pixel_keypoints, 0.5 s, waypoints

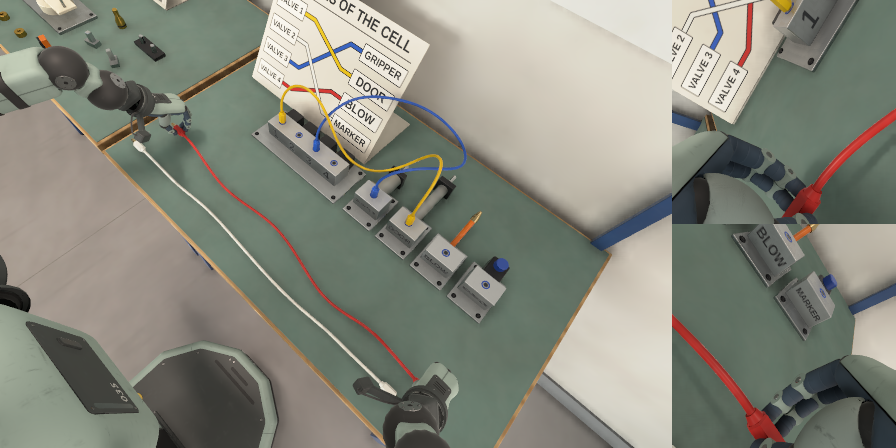R 157 290 641, 1 53 85, 73 -59 36, 11, tips 13 26 104, 20 50 105, 4 50 105, -8 36 47. L -375 -228 863, -15 39 91, -72 59 -37, 11, tips 13 -27 104, 19 -51 105, 6 -50 105, -8 -36 47. Base. Camera 738, 7 -45 -89

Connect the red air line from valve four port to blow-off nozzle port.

R658697386615680438625672426t501521492i499491497m500491496r500500500 L316226383351312375357304372t502481493i499509497m499508496r500500500 B500500500
